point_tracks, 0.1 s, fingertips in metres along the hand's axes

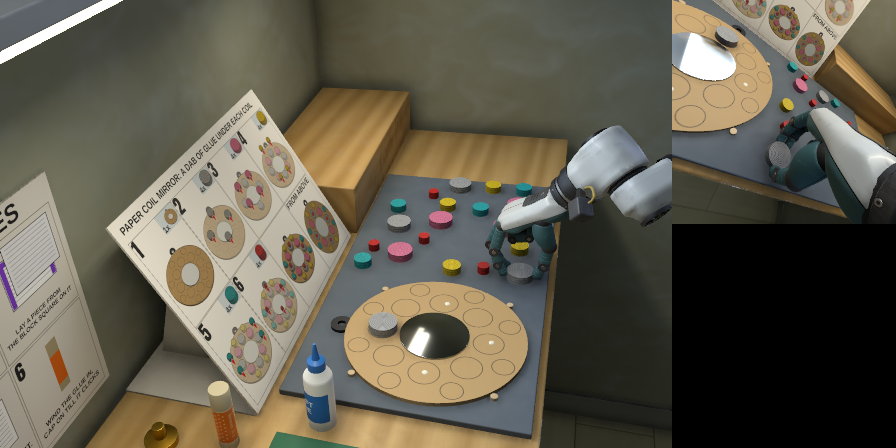R 280 67 1102, 7 85 53, -90 -18 40, 34, tips 15 21 124, 23 70 125, 6 70 125, -10 40 58, -21 40 53. Base. Camera 684, -7 -85 -53
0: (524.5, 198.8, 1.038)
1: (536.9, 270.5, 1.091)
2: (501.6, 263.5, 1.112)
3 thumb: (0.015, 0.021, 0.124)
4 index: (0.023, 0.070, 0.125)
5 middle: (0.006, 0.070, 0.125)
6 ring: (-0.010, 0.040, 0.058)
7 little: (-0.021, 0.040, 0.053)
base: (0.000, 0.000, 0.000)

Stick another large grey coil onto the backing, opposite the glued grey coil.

0: (524.7, 195.6, 1.036)
1: (532.2, 266.6, 1.092)
2: (506.5, 261.6, 1.107)
3 thumb: (0.016, 0.032, 0.123)
4 index: (0.023, 0.064, 0.124)
5 middle: (0.006, 0.065, 0.124)
6 ring: (-0.010, 0.041, 0.056)
7 little: (-0.021, 0.041, 0.051)
